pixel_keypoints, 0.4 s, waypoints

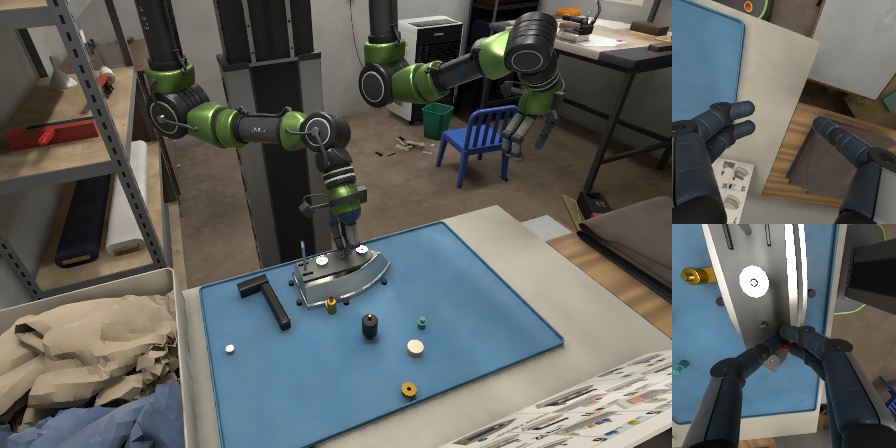R 21 44 848, 6 77 64, -37 -58 73, 1, tips 0 -10 145, 12 5 145, -12 12 147. L 403 -154 859, 4 81 59, 84 -35 41, 60, tips 0 39 137, 12 -38 138, -12 -38 138. Base. Camera 1419, -4 -81 -59

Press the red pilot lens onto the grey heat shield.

R507463501510534504507528498t500503499i500500500m500492497 L703306500699383499677397502t500500500i500501500m500501500 B500500500
